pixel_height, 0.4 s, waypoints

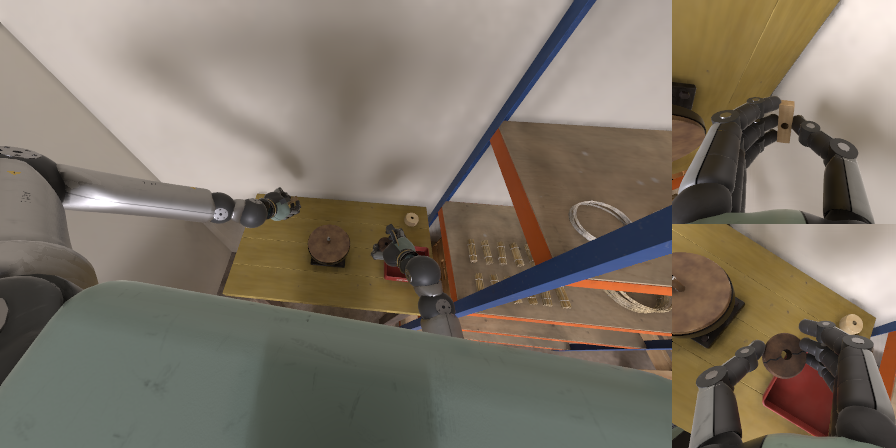R 163 671 322, -16 72 67, 86 -23 45, 39, tips 0 -31 145, 23 25 146, 0 26 146, -23 32 147. L -165 655 474, 23 71 67, -45 -53 72, 11, tips 0 16 145, 23 -12 146, 0 -12 147, -23 -12 146. Base. Camera 810, 0 86 50, 100 0 0

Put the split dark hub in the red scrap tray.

R408249105502516500485t500507499i500500500m500499500r500492499 L289201155500500500489t500487495i500507498m500506498r500507497 B500500500
